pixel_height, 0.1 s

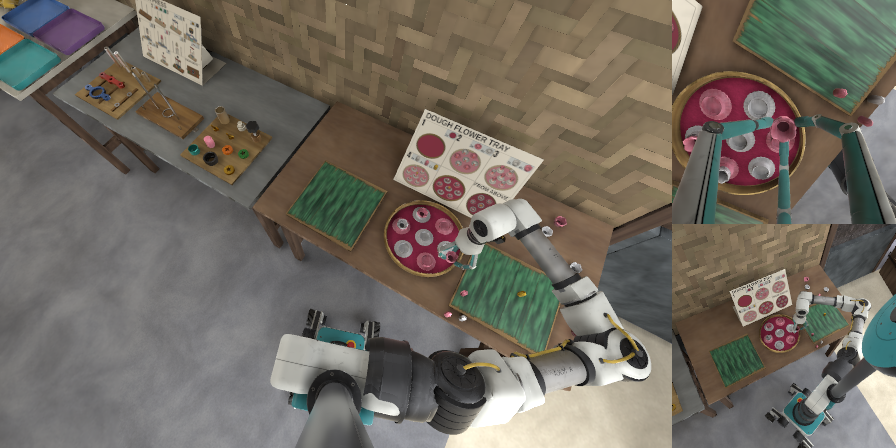R 390 985 298, 0 100 0, -50 0 -86, 34, tips 0 -25 199, 21 12 199, -19 11 199. Base. Camera 1077, -1 92 39, 100 1 0

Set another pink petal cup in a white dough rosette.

R432249092500499500485t500510498i488492496m513491495 B500500500
